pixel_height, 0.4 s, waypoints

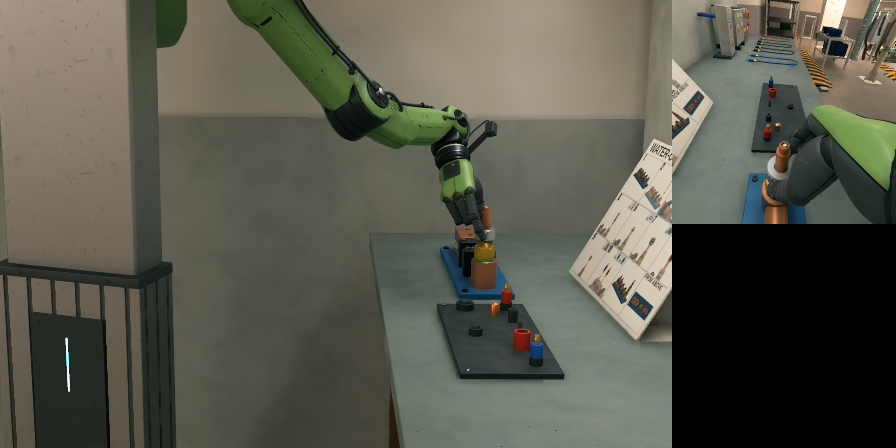R 270 444 1973, 42 90 -15, -31 -1 -95, 19, tips 16 24 125, 15 71 126, 7 45 62, -10 43 55. Base. Camera 560, 0 22 98, 100 -1 0

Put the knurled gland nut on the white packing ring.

R484229117501451502508t499493500i500506500m500499503r500499503 B500500501
